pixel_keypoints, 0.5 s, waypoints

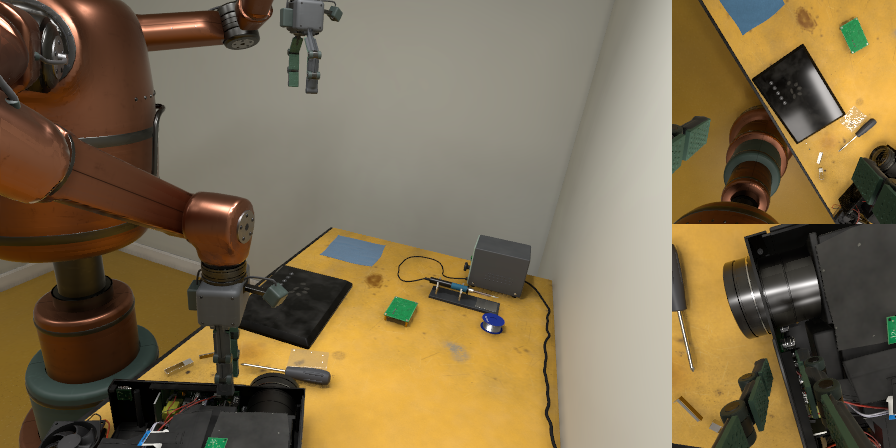R -175 243 686, -7 92 38, 2 38 -92, 29. L -79 -308 974, -7 92 38, 35 38 -86, 138. Camera 617, 7 -92 -38

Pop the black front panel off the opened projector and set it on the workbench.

R391636516396712514390744515
